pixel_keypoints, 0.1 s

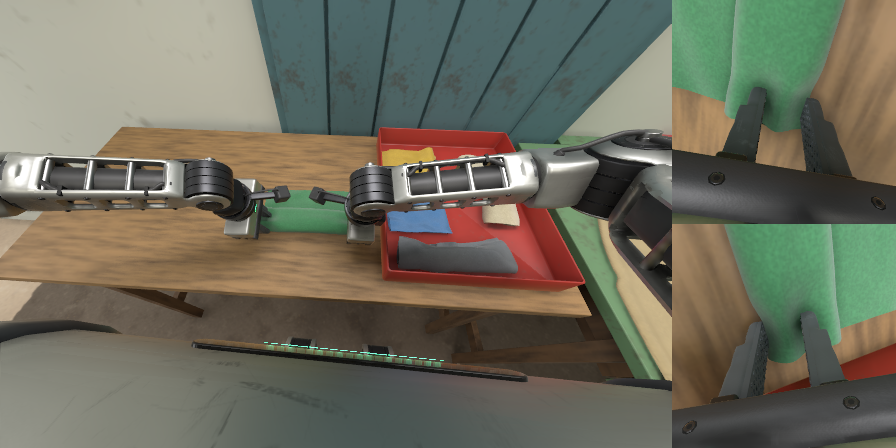R 44 6 525, -3 25 97, 6 -97 25, 27. L -169 -4 532, 8 25 96, -5 97 -25, 29. Base. Head 5 58. Camera 1272, 0 -53 -85

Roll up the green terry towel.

R525485495517518500518493495 L403477495427512500429486495 B500500500
